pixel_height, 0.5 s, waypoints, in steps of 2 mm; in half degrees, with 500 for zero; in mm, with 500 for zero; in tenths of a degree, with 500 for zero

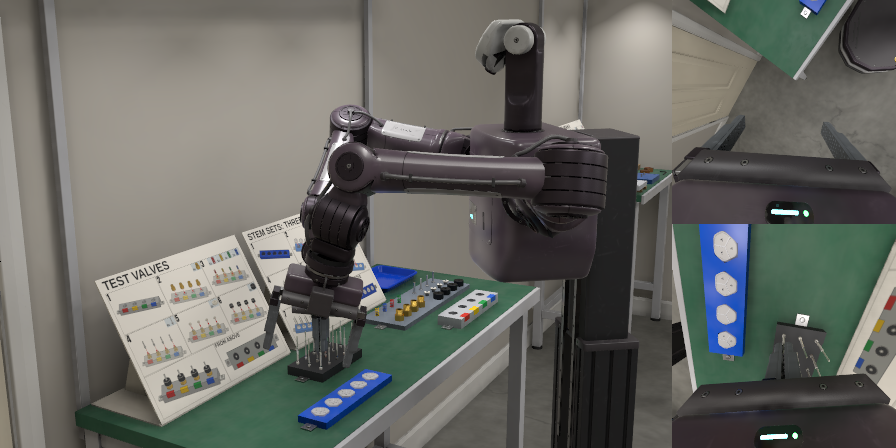R -43 645 1666, 0 100 0, -96 0 29, 2. L -50 459 1171, -24 96 12, 97 25 -2, 110. Base. Camera 1519, 0 22 97, 100 2 0

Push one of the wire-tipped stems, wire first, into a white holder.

R320338443500500499498 L307348530500500500500 B500500500
